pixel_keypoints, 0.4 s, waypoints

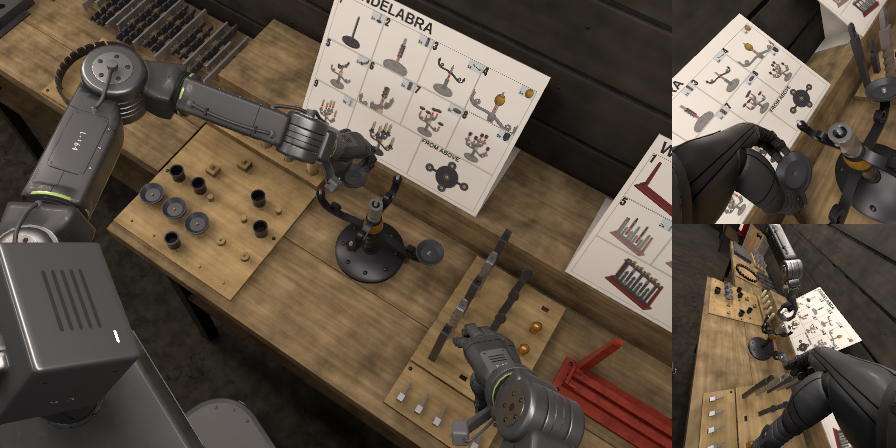R 184 205 871, -1 46 89, -18 -87 45, 81, tips 13 -10 103, 18 89 104, 3 89 105, -11 90 102, -24 88 86. L 31 -95 1173, -1 46 89, -82 51 -27, 45, tips 13 -10 105, 20 -68 106, 5 -67 105, -9 -35 47, -18 -35 43. Base. Camera 1190, 1 -46 -89

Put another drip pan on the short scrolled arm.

R652685500643778500622669500 L571347497554415500575394496t501485498i499509499m500506498r500500500l501501501 B500500500
